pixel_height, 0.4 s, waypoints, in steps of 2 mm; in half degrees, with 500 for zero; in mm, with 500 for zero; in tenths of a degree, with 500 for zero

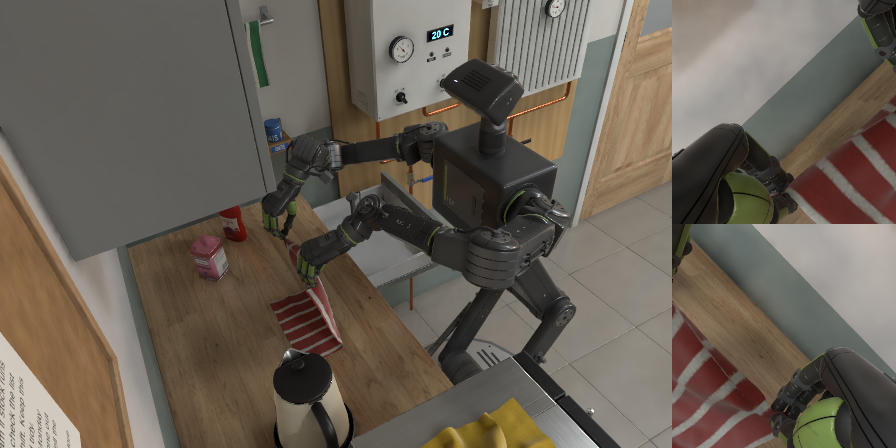R -214 855 1048, -4 100 -4, -77 -6 -63, 0, tips 16 46 121, 20 59 125, 5 56 123, -12 53 122, -28 55 109. L -139 853 879, -29 95 -8, 93 30 21, 0, tips 13 -43 124, 22 -50 125, 5 -50 126, -13 -47 122, -28 -49 109. Base. Camera 2002, -6 62 78, 100 9 0

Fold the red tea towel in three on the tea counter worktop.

R274245558502499498500t501515493i500487495m499498499l500500500 L299290558502501495500t506469484i498518492m500510495r500500500l500499500 B500500500
